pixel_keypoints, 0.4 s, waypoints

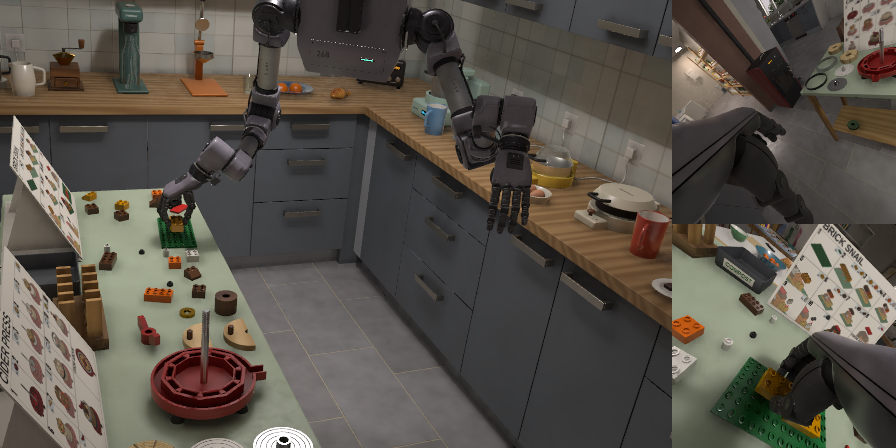R -442 -8 1989, -11 91 40, -96 1 -28, 25, tips 15 27 124, 22 67 125, 5 67 125, -12 42 56, -28 39 51. L 334 -18 1503, -10 91 40, 18 -38 91, 96, tips 15 12 123, 26 -105 124, 5 -106 125, -16 -106 122, -40 -102 103. Base. Camera 1730, 10 -91 -40

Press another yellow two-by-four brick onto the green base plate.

R343441504348501503336501504t505538483i498479492m500479491r500500500l500500500 B500500500
